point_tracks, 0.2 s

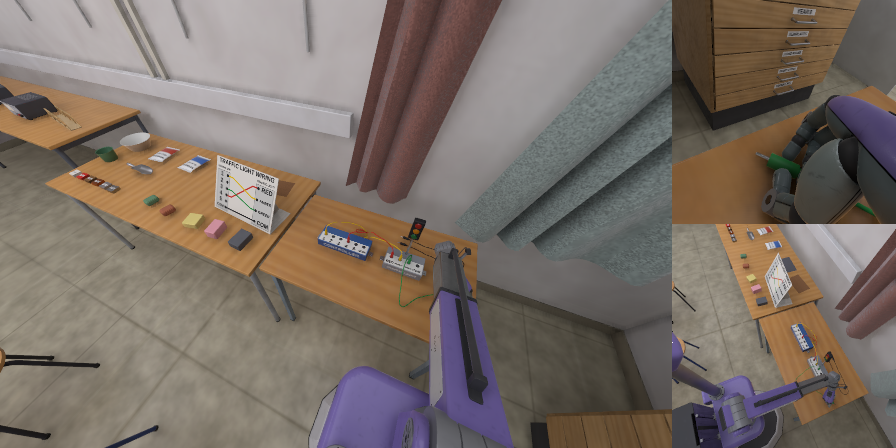R 558 295 979, 40 57 72, 18 72 -67, 0, tips 18 34 103, 19 59 104, 6 36 86, -9 31 77, -18 32 69. Base. Head 23 49. Camera 926, 0 -66 -75
0: (463.0, 279.7, 0.893)
1: (461.3, 288.4, 0.986)
2: (463.9, 292.6, 0.973)
3: (0.018, 0.034, 0.103)
4: (0.019, 0.059, 0.104)
5: (0.006, 0.036, 0.086)
6: (-0.009, 0.031, 0.077)
7: (-0.018, 0.032, 0.069)
base: (0.000, 0.000, 0.000)
head: (0.401, 0.849)

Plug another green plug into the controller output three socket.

0: (462.9, 279.8, 0.894)
1: (461.2, 288.5, 0.987)
2: (463.8, 292.7, 0.973)
3: (0.018, 0.036, 0.103)
4: (0.020, 0.055, 0.103)
5: (0.006, 0.034, 0.082)
6: (-0.009, 0.030, 0.074)
7: (-0.016, 0.031, 0.066)
head: (0.399, 0.849)
